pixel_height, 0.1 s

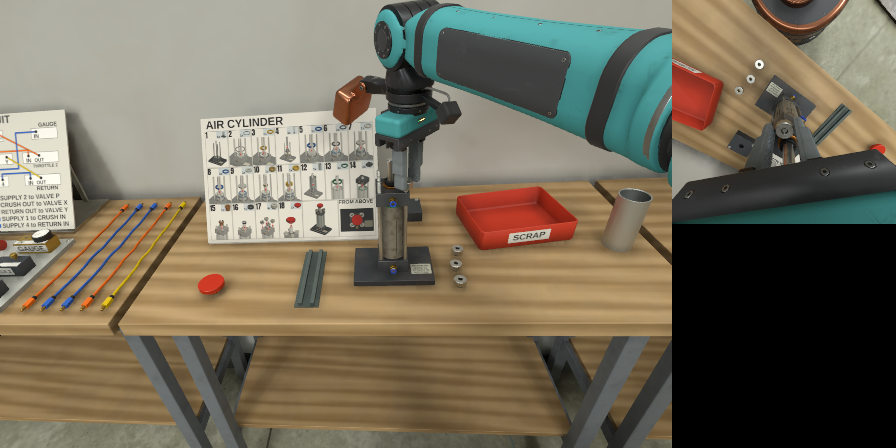R 96 312 593, 0 100 0, -71 0 -70, 28. Base. Camera 539, -5 56 83, 100 9 0

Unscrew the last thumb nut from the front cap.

R405178227500571500500 B500500500
